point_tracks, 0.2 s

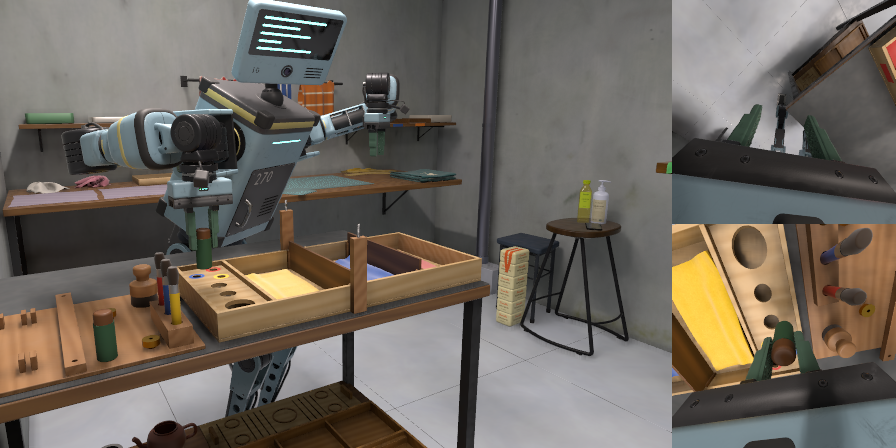R -257 35 978, 0 98 21, -86 11 -50, 29. L 131 -230 1605, 1 98 21, -41 20 -89, 60. Base. Camera 377, -1 -98 -21
0: (198.6, 179.4, 0.953)
1: (214.7, 239.5, 0.990)
2: (189.7, 242.7, 0.966)
10: (376.6, 112.3, 1.580)
11: (371.8, 151.8, 1.570)
12: (380.4, 150.0, 1.641)
base: (0.000, 0.000, 0.000)

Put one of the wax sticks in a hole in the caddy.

0: (211.6, 189.8, 0.964)
1: (226.4, 248.9, 1.000)
2: (203.7, 252.2, 0.978)
